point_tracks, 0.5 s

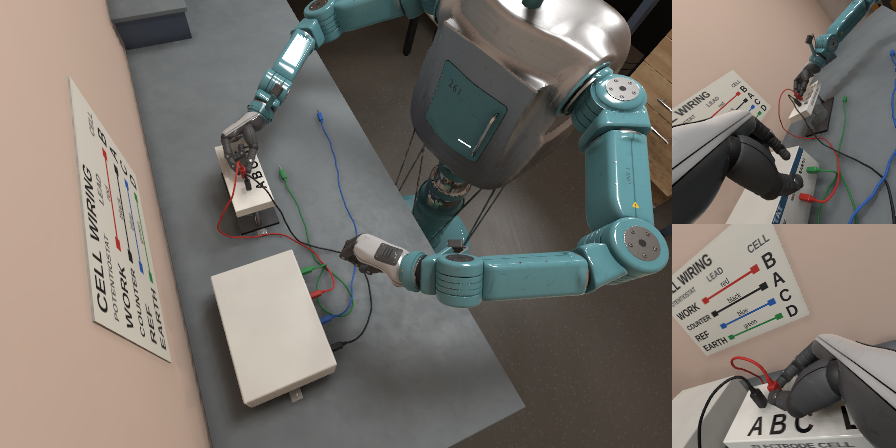R -214 -127 861, 18 98 -11, -98 17 -15, 0, tips 16 37 124, 16 58 125, 7 45 63. L 38 74 728, -36 32 88, 81 58 12, 13, tips 15 -27 125, 15 -66 125, 7 -44 74. Base. Camera 1711, 6 -50 -87
0: (234.1, 118.6, 0.875)
1: (246.5, 167.2, 0.862)
2: (237.7, 168.5, 0.860)
3: (0.016, 0.037, 0.124)
4: (0.016, 0.058, 0.125)
5: (0.007, 0.045, 0.063)
10: (383.6, 244.5, 0.623)
11: (361.3, 266.0, 0.730)
12: (347.8, 256.3, 0.726)
13: (0.015, -0.027, 0.125)
14: (0.015, -0.066, 0.125)
15: (0.007, -0.044, 0.074)
base: (0.000, 0.000, 0.000)

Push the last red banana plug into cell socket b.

0: (235.0, 122.6, 0.886)
1: (247.3, 170.7, 0.874)
2: (238.6, 172.0, 0.871)
3: (0.019, 0.069, 0.108)
4: (0.023, 0.027, 0.108)
10: (383.3, 244.7, 0.623)
11: (361.0, 266.1, 0.730)
12: (347.6, 256.5, 0.726)
